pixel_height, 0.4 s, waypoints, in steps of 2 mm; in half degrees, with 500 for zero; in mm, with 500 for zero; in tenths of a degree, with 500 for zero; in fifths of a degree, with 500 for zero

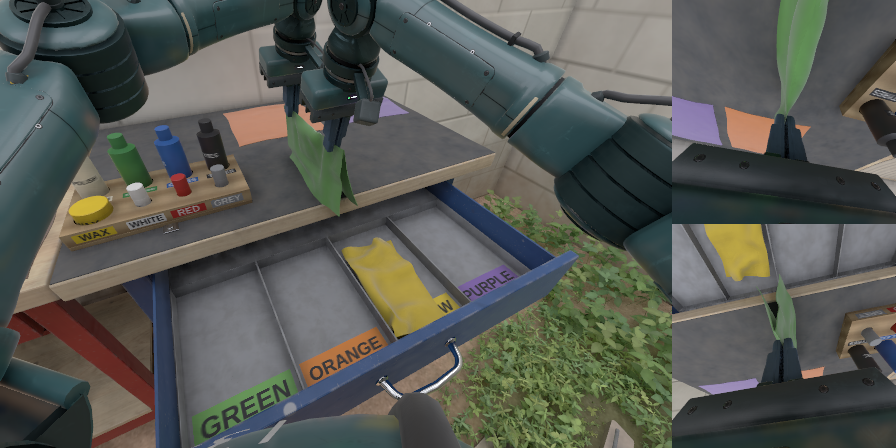R -6 213 449, -17 93 33, -88 1 -47, 2. L -92 211 601, -17 93 34, -88 1 -47, 2. Base. Head 14 41. Camera 1174, 0 66 75, 100 0 0

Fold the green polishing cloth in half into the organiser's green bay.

R345144489499501495502 L299108490499501495498 B500500500
